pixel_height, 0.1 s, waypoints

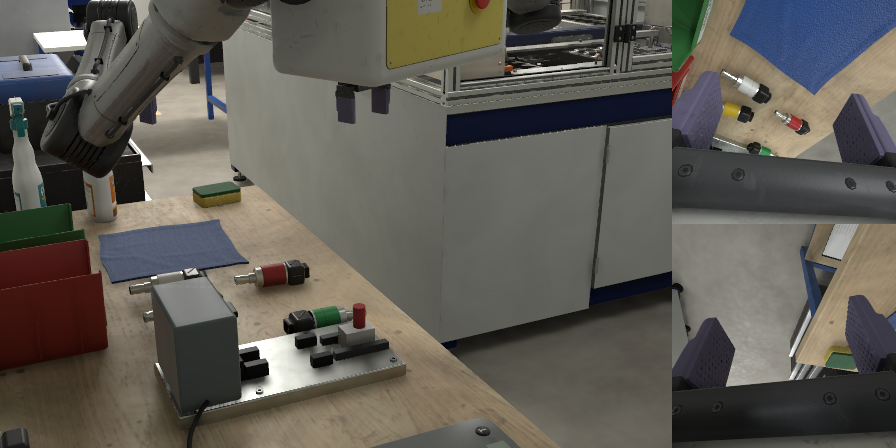R 50 375 1645, 0 100 0, -66 0 -75, 94. L -381 341 1449, 0 100 0, 66 0 75, 94. Base. Camera 604, -1 35 94, 100 2 0

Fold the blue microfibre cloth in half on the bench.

R362111230500500500500 L122121263500500500500 B494486515
